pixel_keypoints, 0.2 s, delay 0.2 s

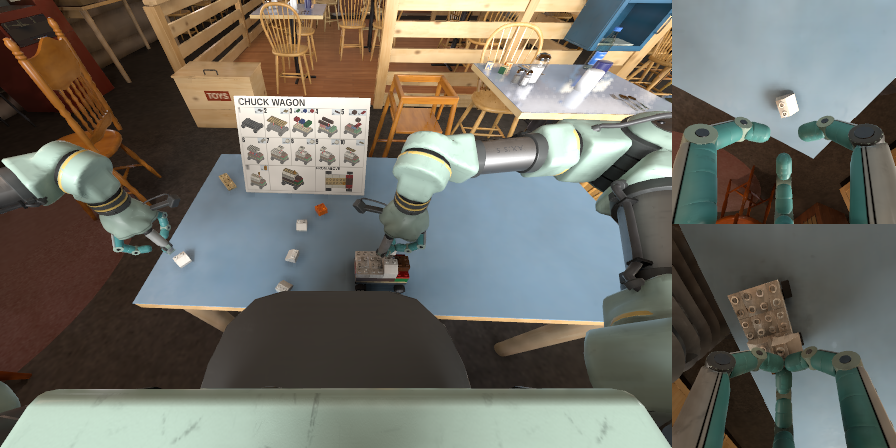R 133 56 521, 0 62 78, 73 -54 43, 4, tips 0 -9 132, 9 5 132, -9 5 132. L -442 55 566, 0 62 79, 88 38 -30, 35, tips 0 26 133, 21 -12 132, -22 -13 133. Base. Head 0 52. Camera 1282, 0 -62 -79

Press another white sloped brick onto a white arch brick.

R567490512553542512557536507t500508494i487494489m512494491 L291485500332536502320525498t500500500i500499500m500500500 B500500500 E501500
